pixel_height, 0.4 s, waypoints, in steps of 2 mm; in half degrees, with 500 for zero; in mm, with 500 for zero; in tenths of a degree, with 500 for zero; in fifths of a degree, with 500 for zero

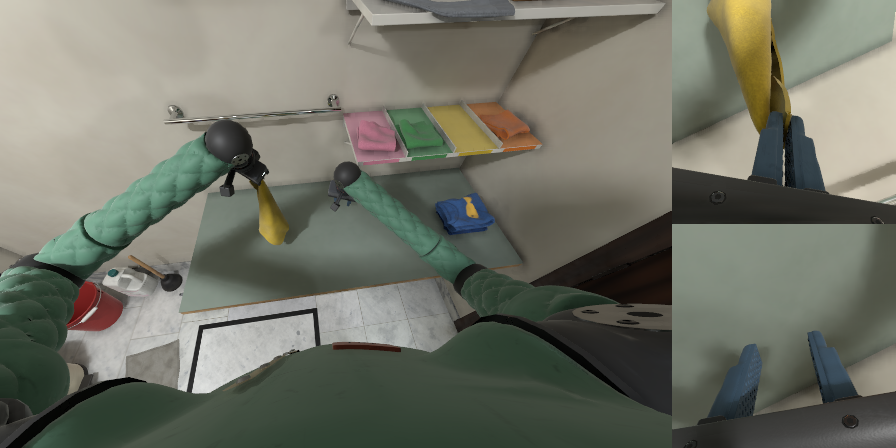R 27 688 595, -5 95 31, -98 -11 18, 40. L -246 465 496, -14 88 45, -85 -34 40, 4. Base. Head -9 54. Camera 1602, 0 82 58, 100 0 0

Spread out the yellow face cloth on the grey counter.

R341201457500500501500 L252176569501471487499 B500500500 E500499
